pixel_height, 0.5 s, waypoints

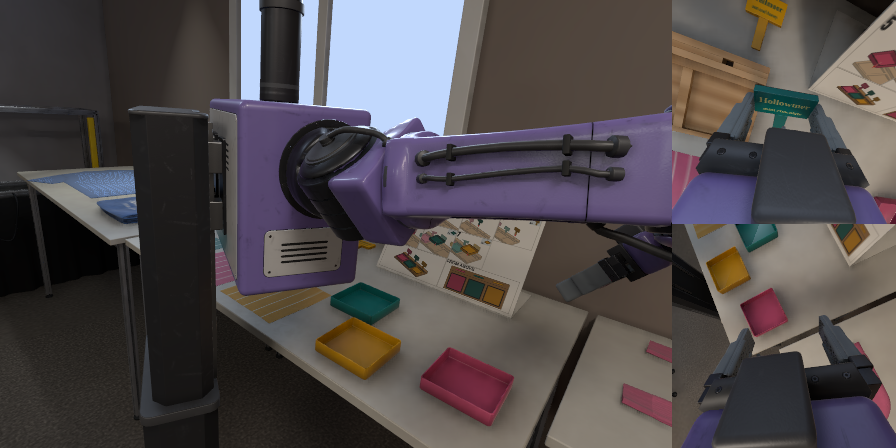R 406 227 527, -35 77 54, 84 0 55, 94. L 81 329 1120, 27 90 33, 84 -6 -54, 79. Base. Camera 473, 2 29 96, 100 -8 0

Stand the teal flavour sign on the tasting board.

R585283246 L314201164556510465490 B500500500
